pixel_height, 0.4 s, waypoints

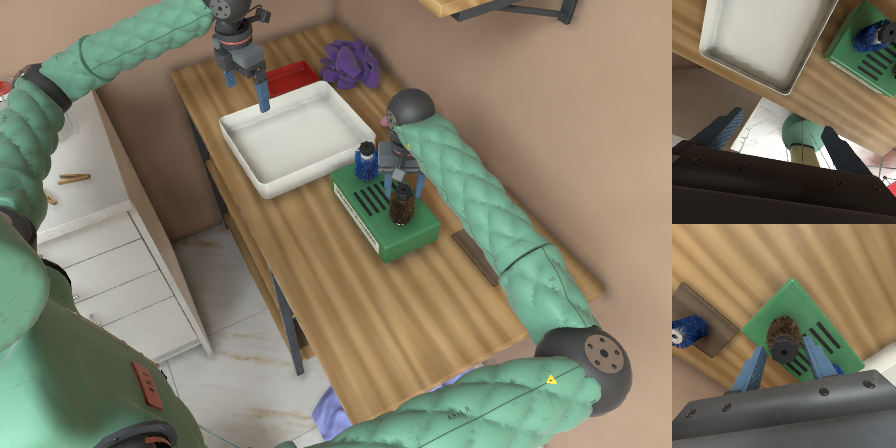R 110 811 734, 0 100 1, -100 0 5, 52. L -214 661 887, 0 100 0, 67 0 -74, 110. Camera 974, -3 78 62, 100 4 0

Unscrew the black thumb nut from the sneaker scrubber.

R402189164500500500497 L246092313500500500500
